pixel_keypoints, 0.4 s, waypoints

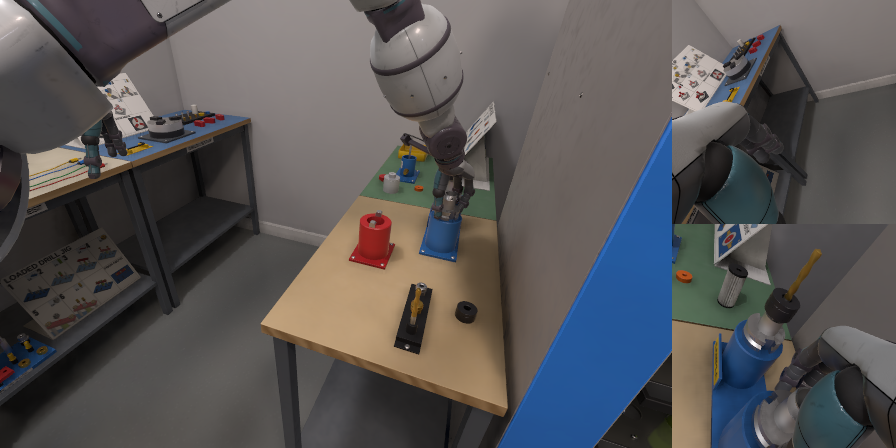R 301 -43 887, -3 86 51, 81 -28 52, 54, tips 21 21 153, 34 95 155, 9 95 154. L -520 -147 747, -2 86 51, 20 50 -84, 119, tips 21 13 152, 30 -130 154, 6 -130 154. Base. Camera 538, 2 -86 -51

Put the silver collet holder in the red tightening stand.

R619408496603476501617468492t503538490i498480496m499480494 L253320500 B500500500
